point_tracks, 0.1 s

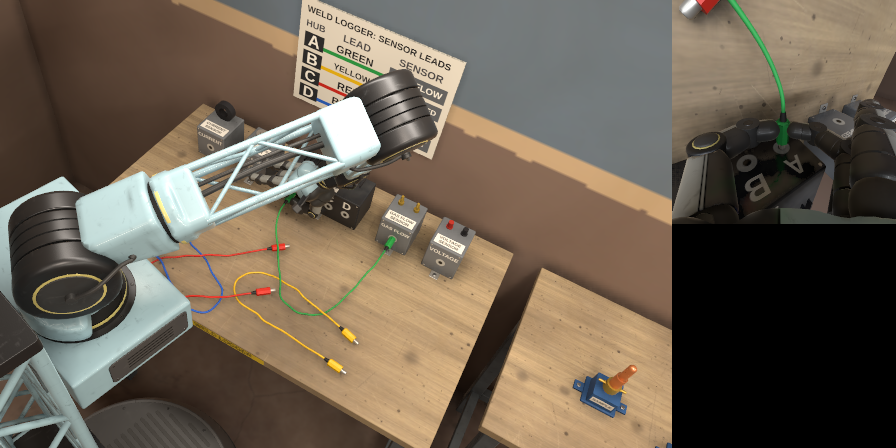R -127 -68 1565, -55 24 80, -66 -71 -25, 8, tips 0 -18 157, 30 105 172, 0 14 159, -30 103 173. Base. Camera 1227, 13 -62 -77
0: (310.7, 184.1, 1.469)
1: (290.5, 201.2, 1.569)
2: (283.3, 193.5, 1.562)
3: (0.000, -0.018, 0.157)
4: (0.030, 0.105, 0.172)
5: (0.000, 0.014, 0.159)
6: (-0.030, 0.103, 0.173)
base: (0.000, 0.000, 0.000)

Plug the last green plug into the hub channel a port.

0: (312.7, 181.1, 1.476)
1: (291.8, 197.5, 1.574)
2: (286.7, 192.0, 1.570)
3: (0.000, -0.002, 0.147)
4: (0.030, 0.111, 0.167)
5: (0.000, -0.013, 0.141)
6: (-0.030, 0.110, 0.168)
